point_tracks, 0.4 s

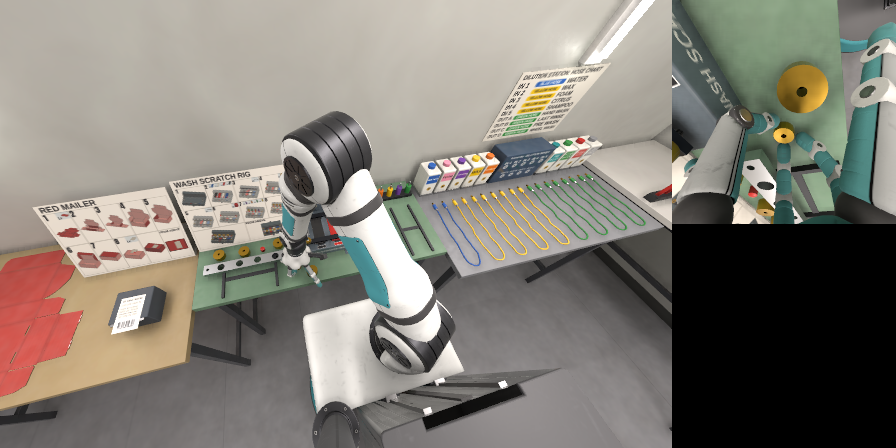R -151 166 891, -9 52 85, -86 39 -33, 30, tips 0 -23 146, 113 -37 129, 14 19 146, -14 19 146, -111 -36 131. Base. Head -14 54. Camera 837, 0 -58 -81
0: (295.2, 252.1, 0.790)
1: (302.7, 261.8, 0.900)
2: (291.2, 267.5, 0.883)
3: (0.000, -0.023, 0.146)
4: (0.113, -0.037, 0.129)
5: (0.014, 0.019, 0.146)
6: (-0.014, 0.019, 0.146)
7: (-0.111, -0.036, 0.131)
base: (0.000, 0.000, 0.000)
head: (-0.250, 0.950)

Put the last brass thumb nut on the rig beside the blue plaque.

0: (295.3, 252.1, 0.791)
1: (301.9, 262.2, 0.900)
2: (292.2, 267.0, 0.886)
3: (0.000, -0.018, 0.146)
5: (0.011, 0.015, 0.147)
6: (-0.011, 0.015, 0.146)
7: (-0.114, -0.037, 0.128)
